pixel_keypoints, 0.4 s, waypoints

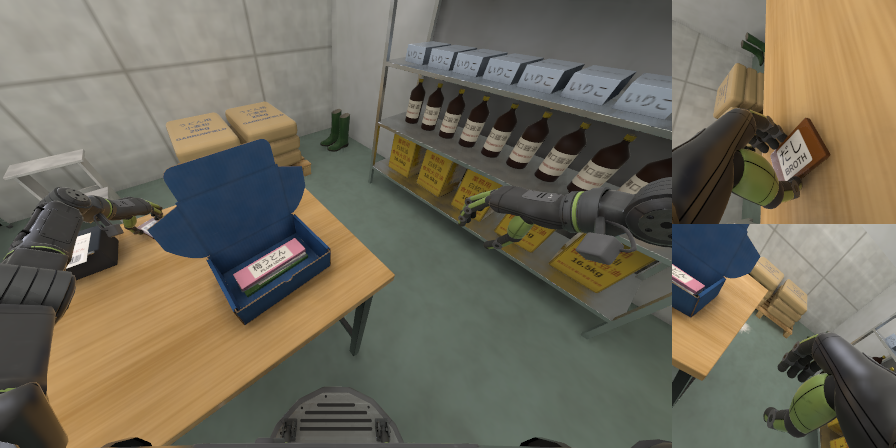R 284 15 449, -14 52 84, -55 -75 37, 47, tips 15 16 125, 21 77 126, 4 77 125, -12 78 121, -28 80 109. L -609 8 723, -30 55 78, -47 63 -62, 48, tips 16 -24 124, 20 -87 126, 4 -85 125, -12 -87 121, -28 -89 109. Base. Head 0 46. Camera 542, 0 -70 -72

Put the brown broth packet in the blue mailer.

R691453499654531497626489502t500500500i500500500m500500500r500500500l500500500 L297469501304510509318497490t503464485i500533494m501518498r500512500l500511500 B500500500
